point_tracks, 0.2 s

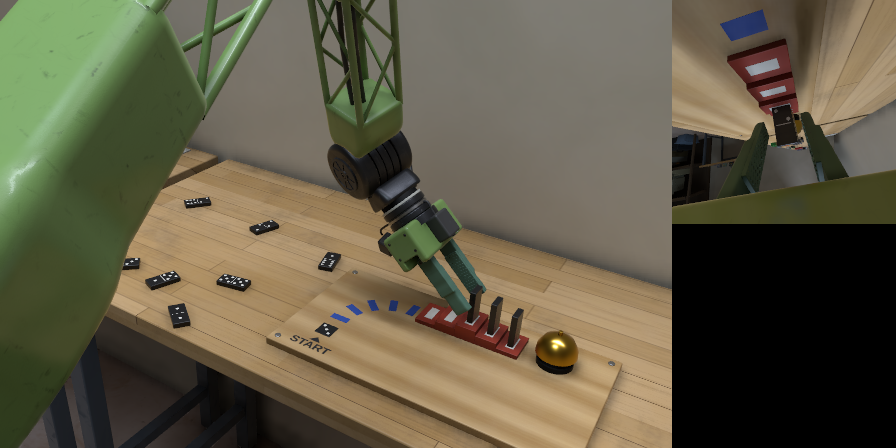R 186 107 932, 58 82 -2, 55 -37 75, 42. Base. Camera 579, 2 -89 -46
0: (420.1, 229.6, 0.935)
1: (461.8, 311.9, 0.909)
2: (480.0, 291.0, 0.956)
base: (0.000, 0.000, 0.000)

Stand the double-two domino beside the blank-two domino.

0: (418.7, 227.9, 0.935)
1: (460.4, 310.2, 0.909)
2: (478.7, 289.4, 0.956)
